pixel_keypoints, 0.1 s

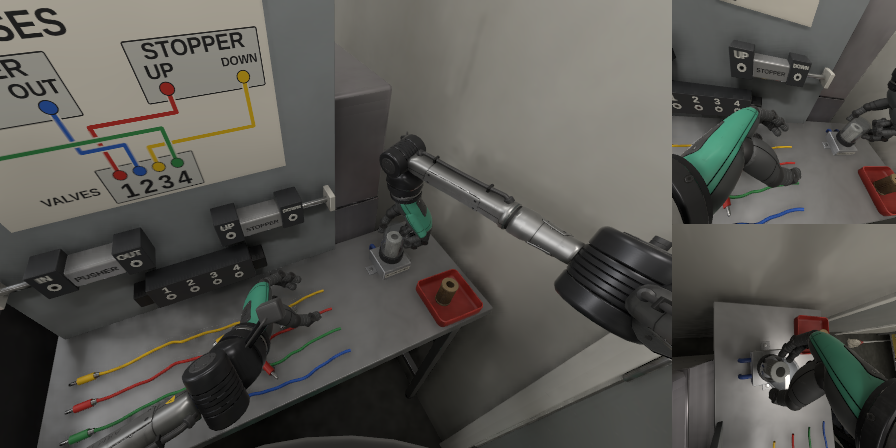R 135 24 696, -39 55 74, 89 43 15, 51, tips 14 14 124, 24 79 125, 6 80 125, -10 42 56, -22 42 51. L -59 133 545, 63 13 76, 55 61 -56, 62, tips 15 -8 124, 24 -85 125, 6 -85 126, -10 -40 66, -22 -39 60. Base. Head -2 47. Camera 640, 0 -68 -73

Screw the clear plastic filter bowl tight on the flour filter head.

R589478482549503510568528490t505534492i497484498m500483496r500500500l500500500 L408617501479639498455583503t500500500i500500500m500500500r500500500l500500500 B500500500 E500500
